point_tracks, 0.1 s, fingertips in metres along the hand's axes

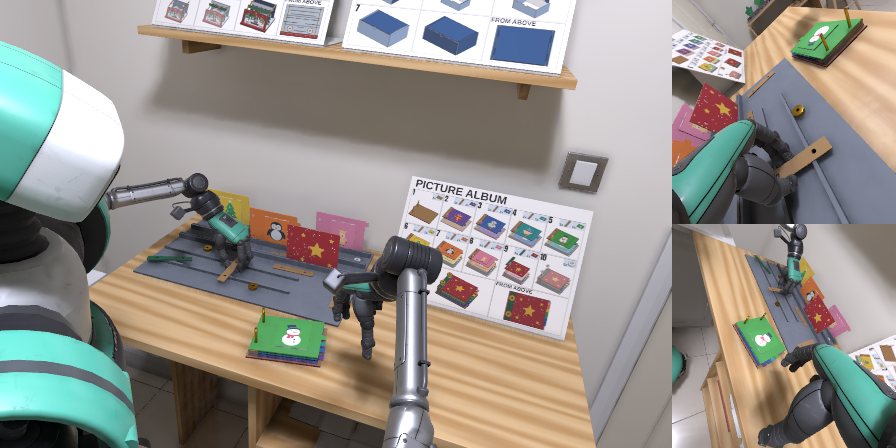R 30 179 782, -8 90 44, -39 -43 81, 86, tips 15 -4 124, 24 97 126, 6 97 125, -10 41 66, -21 39 60. L -263 105 1199, -5 89 45, -95 -18 25, 15, tips 15 -32 124, 23 -62 126, 6 -62 125, -10 -40 61, -21 -40 56. Base. Camera 679, 8 -89 -45
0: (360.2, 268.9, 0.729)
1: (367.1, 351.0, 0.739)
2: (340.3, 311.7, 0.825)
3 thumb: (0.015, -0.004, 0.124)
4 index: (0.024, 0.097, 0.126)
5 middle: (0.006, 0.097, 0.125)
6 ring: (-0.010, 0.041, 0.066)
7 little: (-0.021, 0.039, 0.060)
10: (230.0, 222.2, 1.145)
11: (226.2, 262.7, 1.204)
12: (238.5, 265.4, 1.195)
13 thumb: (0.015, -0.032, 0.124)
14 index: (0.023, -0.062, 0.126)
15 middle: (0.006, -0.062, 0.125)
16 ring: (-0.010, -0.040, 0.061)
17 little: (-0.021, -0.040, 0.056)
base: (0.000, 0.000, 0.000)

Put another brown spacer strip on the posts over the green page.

0: (360.2, 268.8, 0.730)
1: (367.1, 350.8, 0.739)
2: (340.4, 311.7, 0.825)
3 thumb: (0.016, -0.004, 0.124)
5 middle: (0.006, 0.098, 0.125)
10: (229.9, 220.9, 1.144)
11: (228.8, 262.0, 1.200)
12: (236.0, 263.6, 1.195)
13 thumb: (0.016, -0.045, 0.120)
14 index: (0.022, -0.056, 0.123)
15 middle: (0.006, -0.054, 0.122)
16 ring: (-0.010, -0.040, 0.059)
17 little: (-0.021, -0.040, 0.054)
